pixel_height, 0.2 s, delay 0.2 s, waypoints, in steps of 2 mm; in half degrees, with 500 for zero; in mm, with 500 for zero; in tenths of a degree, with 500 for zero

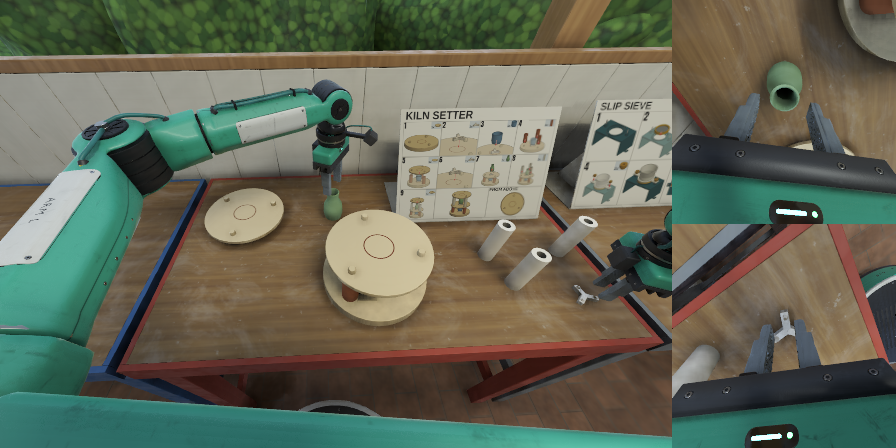R 573 482 264, 0 100 0, -33 0 -94, 24. L -10 411 535, 0 100 0, -41 0 -91, 54. Base. Camera 1347, 0 73 69, 100 0 0

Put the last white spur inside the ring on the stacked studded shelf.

R595295418 L332183468 B500500500
